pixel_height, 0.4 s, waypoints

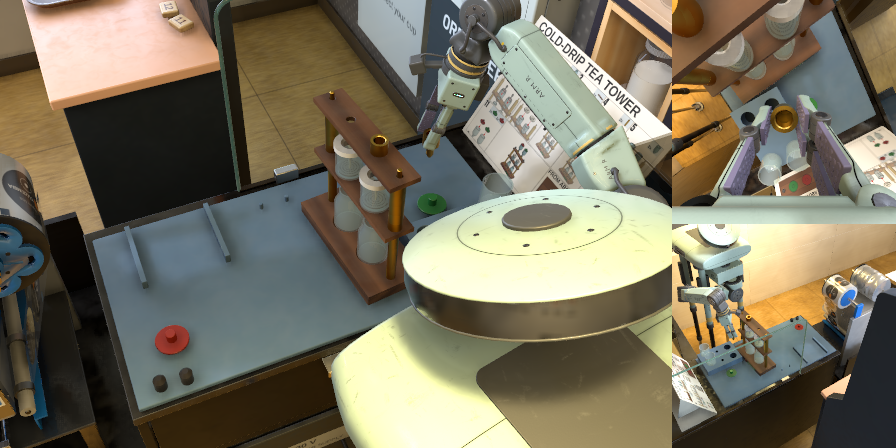R 166 838 971, -25 97 3, 11 -1 99, 28. Base. Camera 1111, 0 74 67, 100 0 0

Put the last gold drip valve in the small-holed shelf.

R400090358500550500492 B500500500
